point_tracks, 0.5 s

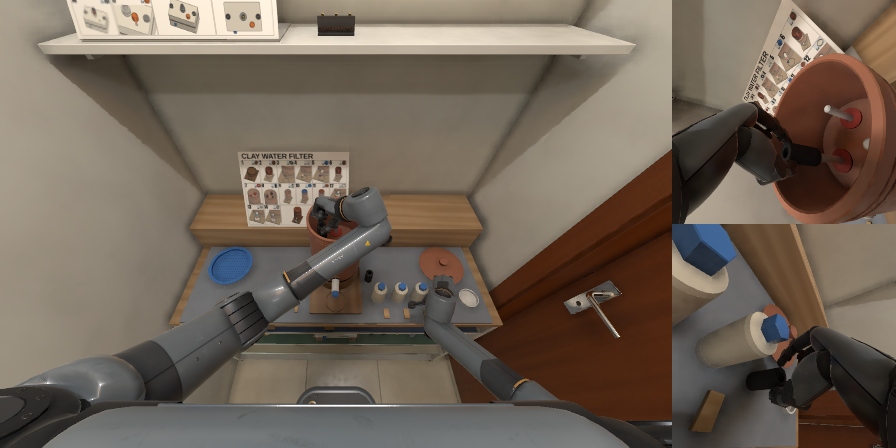R 395 259 829, 45 58 67, 25 -81 53, 20, tips 17 21 124, 26 71 125, 6 44 75, -13 40 67. L -46 3 684, -44 64 63, 41 77 -50, 12, tips 16 -25 124, 25 -64 125, 6 -45 63, -14 -43 56. Base. Head 0 50. Camera 876, 0 -64 -77
0: (436.8, 279.5, 0.749)
1: (441.7, 298.3, 0.819)
2: (441.6, 287.7, 0.840)
3: (0.017, 0.021, 0.124)
4: (0.026, 0.071, 0.125)
5: (0.006, 0.044, 0.075)
6: (-0.013, 0.040, 0.067)
10: (337.7, 195.6, 0.609)
11: (322.1, 227.9, 0.676)
12: (318.1, 219.8, 0.692)
13: (0.016, -0.025, 0.124)
14: (0.025, -0.064, 0.125)
15: (0.006, -0.045, 0.063)
16: (-0.014, -0.043, 0.056)
base: (0.000, 0.000, 0.000)
head: (0.000, 0.873)

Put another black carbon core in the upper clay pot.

0: (436.8, 279.5, 0.749)
1: (441.7, 295.6, 0.824)
2: (441.7, 290.3, 0.835)
3: (0.018, 0.028, 0.123)
4: (0.024, 0.062, 0.125)
5: (0.006, 0.044, 0.074)
6: (-0.013, 0.040, 0.066)
10: (337.7, 199.1, 0.620)
11: (321.6, 229.1, 0.690)
12: (319.2, 224.1, 0.700)
13: (0.019, -0.036, 0.122)
14: (0.024, -0.054, 0.122)
15: (0.006, -0.045, 0.064)
16: (-0.014, -0.043, 0.057)
head: (0.003, 0.872)
